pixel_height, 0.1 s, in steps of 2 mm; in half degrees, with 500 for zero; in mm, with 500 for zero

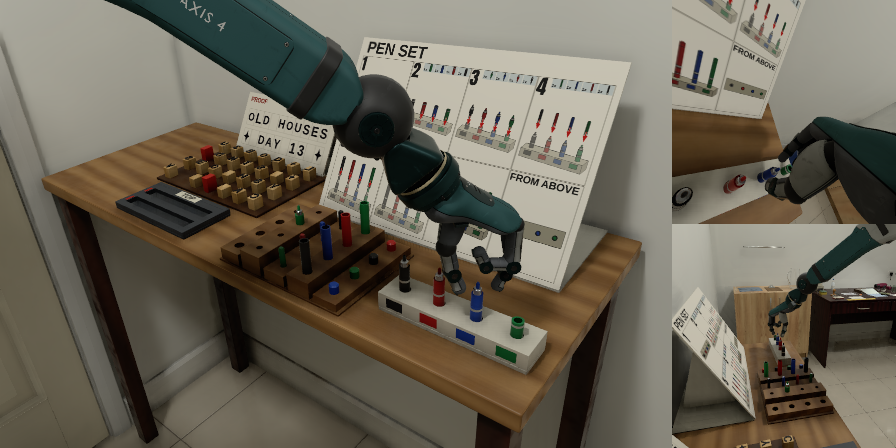R 136 377 527, 0 100 0, 100 0 4, 16, tips 15 25 124, 15 69 126, 6 43 74. Camera 1257, -3 48 87, 100 7 0

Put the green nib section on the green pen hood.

R476266449500500500501t500500500i500500500m500500500
